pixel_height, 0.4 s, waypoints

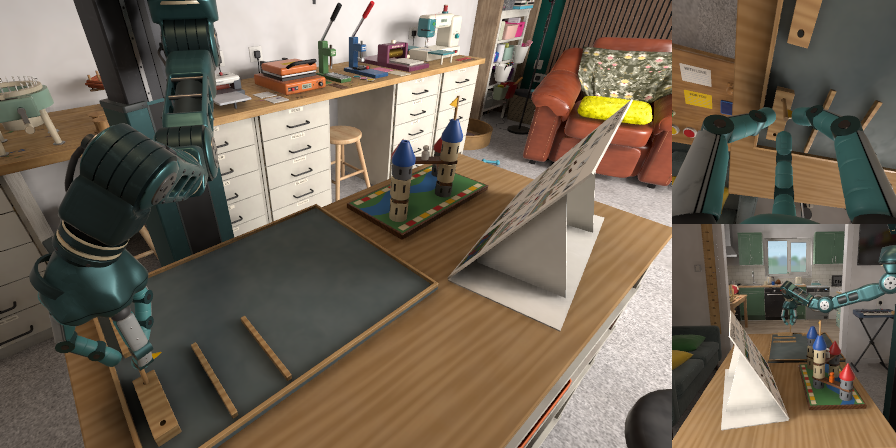R -261 375 288, 0 100 0, 92 0 39, 22, tips 0 -19 152, 17 10 153, -17 10 152. Base. Camera 470, -1 56 83, 100 2 0

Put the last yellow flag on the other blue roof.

R140369052500500500494t500504500i496498500m503499500 B500500500
